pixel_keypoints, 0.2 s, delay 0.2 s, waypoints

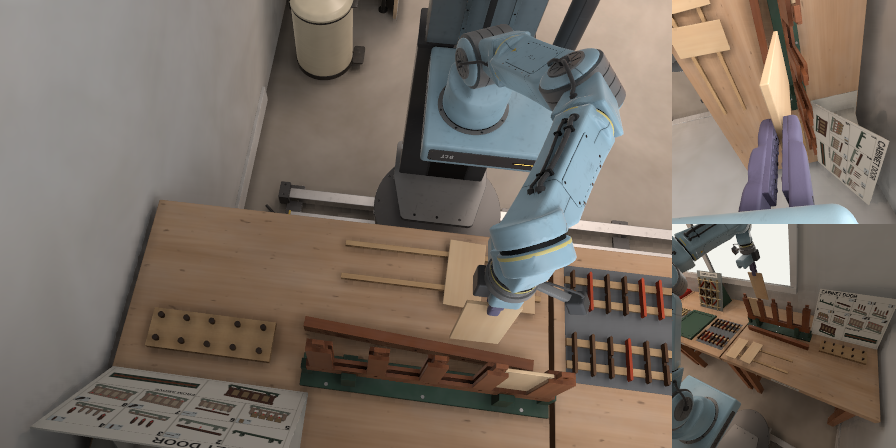R 229 118 872, 0 50 87, -12 86 -50, 5. Base. Camera 1287, -2 -41 -91

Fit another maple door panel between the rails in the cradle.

R674594496654635495654654497 B500501500
